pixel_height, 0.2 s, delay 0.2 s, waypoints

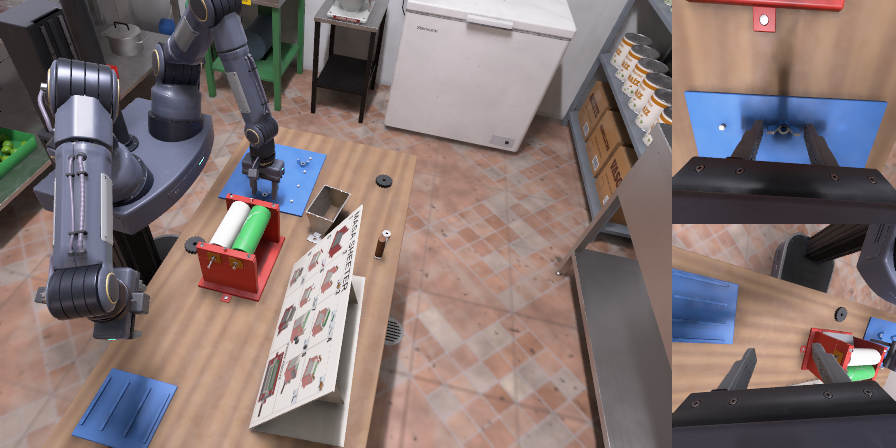R -306 728 427, -3 91 42, -7 -42 90, 72. L -137 912 952, 0 100 0, -96 0 26, 52. Base. Camera 933, 6 73 68, 100 -8 0

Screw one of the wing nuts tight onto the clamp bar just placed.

R136309206499500500500 L264191021500500500458 B500500500
